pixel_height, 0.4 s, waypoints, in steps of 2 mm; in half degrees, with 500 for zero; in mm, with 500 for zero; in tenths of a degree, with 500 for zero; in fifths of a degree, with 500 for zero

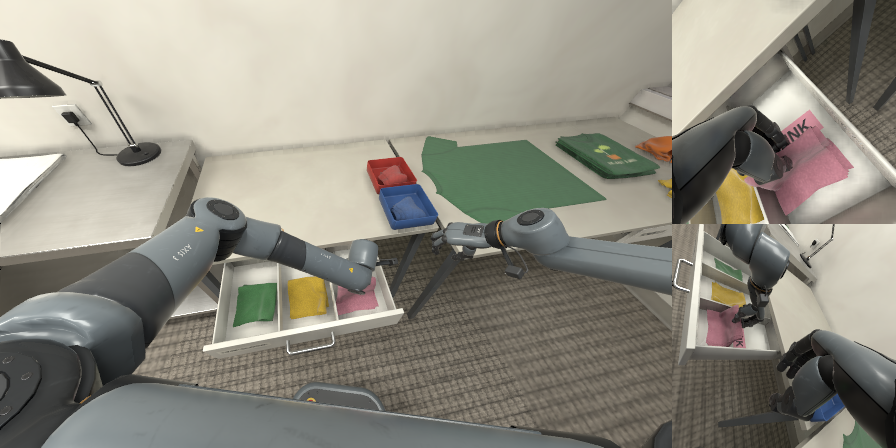R 314 546 350, 4 99 14, -85 -4 52, 32, tips 16 23 123, 26 72 125, 6 72 125, -13 40 67. L 76 725 343, 4 93 -38, 18 -38 -91, 0, tips 15 -42 122, 25 -59 124, 6 -57 123, -14 -43 57. Base. Head 6 50. Camera 1485, 0 77 64, 100 0 0

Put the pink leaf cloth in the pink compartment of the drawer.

R446252470500500500499t500500500i500500500m500499500r500500500 L355282361497498497500t506472486i499515494m500514493r500500500 B500500500
